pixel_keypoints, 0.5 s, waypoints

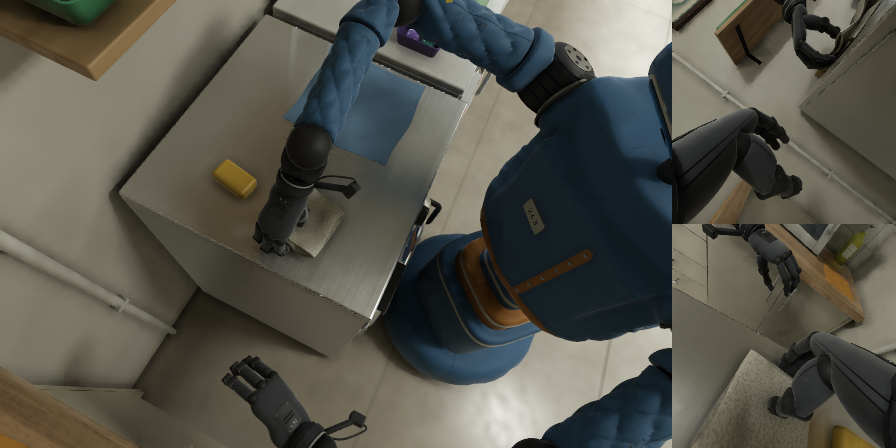R -89 20 793, 2 26 97, -61 77 -19, 41, tips 17 18 124, 26 75 125, 6 75 124, -15 73 121. L -149 281 721, -66 1 75, 40 85 34, 52, tips 17 -12 124, 27 -81 124, 6 -81 124, -16 -81 121. Camera 1618, 9 -39 -92

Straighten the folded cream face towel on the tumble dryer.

R451477503464497500448523498t500507500i500493500m500492500r500494500 L455766500424753499407714501t500500500i500500500m500500500r500500500
